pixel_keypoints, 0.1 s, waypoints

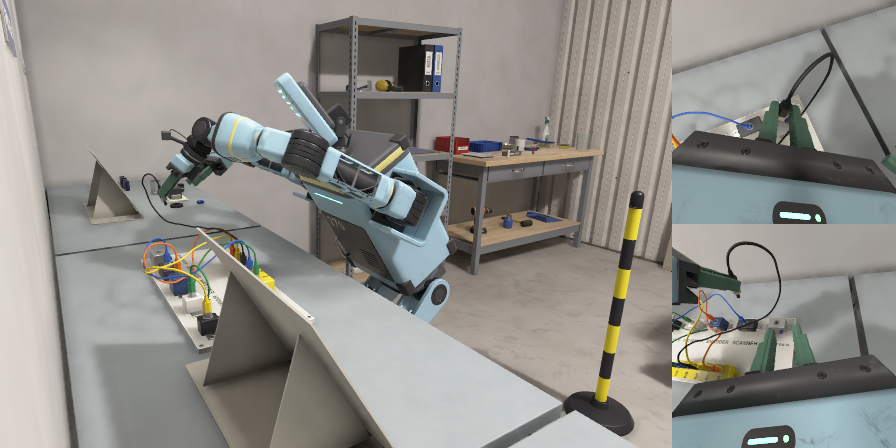R -442 -134 1454, -58 69 -43, -72 -19 67, 24. L -474 -90 1297, -65 74 18, 3 -21 98, 16. Base. Camera 1354, 1 -96 -27

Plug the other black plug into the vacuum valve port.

R384398500361436499354433499 L351443527320480515318482527 B500500500
